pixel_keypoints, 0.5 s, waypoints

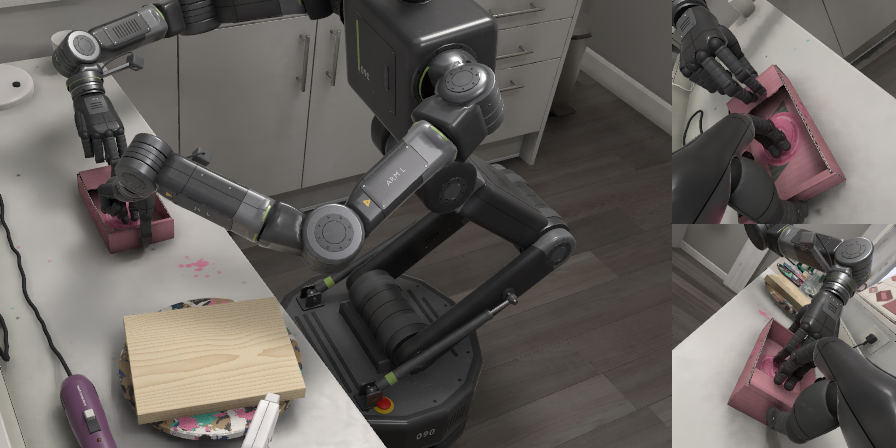R -399 -99 1598, 6 92 40, 46 33 -82, 27, tips 16 25 124, 23 67 125, 6 67 125, -10 40 60, -21 40 55. L -344 5 1522, -8 80 59, 51 54 -67, 58, tips 15 -8 124, 24 -81 125, 6 -81 125, -10 -41 65, -21 -39 59. Base. Camera 1775, 10 -77 -63

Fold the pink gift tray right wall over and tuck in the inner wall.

R265328505277417505282426510t499506499i500499499m500497499r500501501l500500502 L297419503310523503295490501t501497500i500499500m500499501r500500500l500500500 B500500500
